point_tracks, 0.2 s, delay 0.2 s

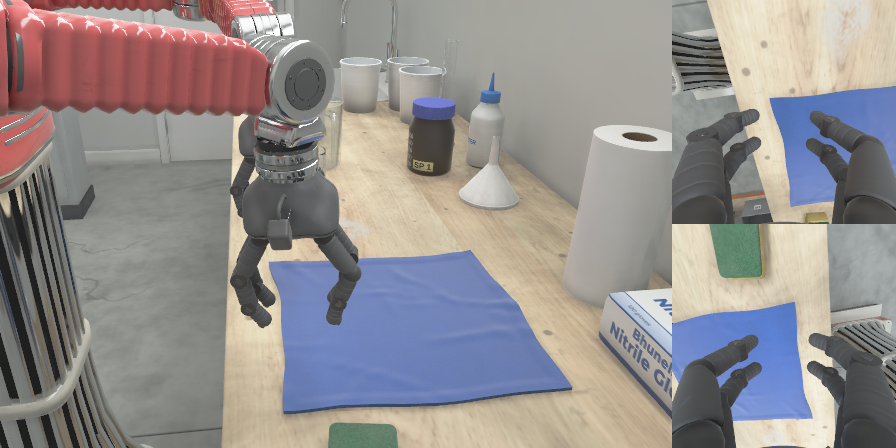R -38 84 619, 4 89 45, -100 3 4, 56, tips 18 -36 147, 18 36 147, -18 36 147, -18 -36 147. L -81 -18 850, 4 90 44, 100 -3 -3, 56, tips 18 36 146, 18 -36 147, -18 -36 147, -18 35 147. Camera 1353, 1 -90 -44
0: (289.7, 198.5, 0.565)
1: (334.6, 301.5, 0.617)
2: (263.0, 303.4, 0.620)
3: (0.018, -0.036, 0.147)
4: (0.018, 0.036, 0.147)
5: (-0.018, 0.036, 0.147)
6: (-0.018, -0.036, 0.147)
10: (271.8, 130.3, 0.797)
11: (305.3, 209.7, 0.848)
12: (253.2, 211.3, 0.851)
13: (0.018, 0.036, 0.146)
14: (0.018, -0.036, 0.147)
15: (-0.018, -0.036, 0.147)
16: (-0.018, 0.035, 0.147)

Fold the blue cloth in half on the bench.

0: (285.2, 248.7, 0.579)
1: (329.8, 341.7, 0.637)
2: (259.7, 351.1, 0.628)
10: (272.6, 164.7, 0.795)
11: (307.0, 239.7, 0.852)
12: (254.6, 245.7, 0.844)
13: (0.018, 0.035, 0.146)
16: (-0.018, 0.036, 0.147)
